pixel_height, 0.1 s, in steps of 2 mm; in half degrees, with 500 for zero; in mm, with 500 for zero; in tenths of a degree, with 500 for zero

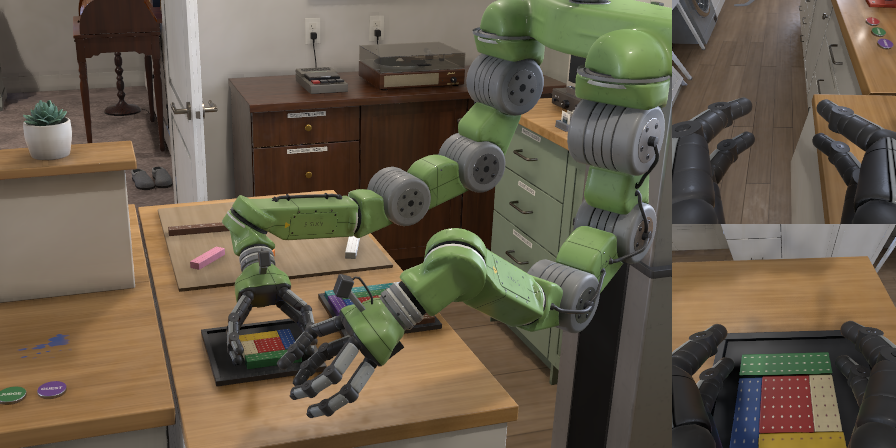R -99 702 1270, 22 58 -79, -96 0 -26, 104, tips 18 -60 147, 18 60 147, -18 60 147, -18 -60 147. L -43 605 996, -79 58 -22, -26 0 96, 58, tips 18 37 147, 18 -37 147, -18 -37 147, -18 38 147. Base. Camera 1641, 0 36 93, 100 0 0

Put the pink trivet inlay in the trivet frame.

R271326484500505500501t500500500i500500500m500500500r500500500 L291371517500505500507t500504500i500496500m500496500r500503500 B500500500
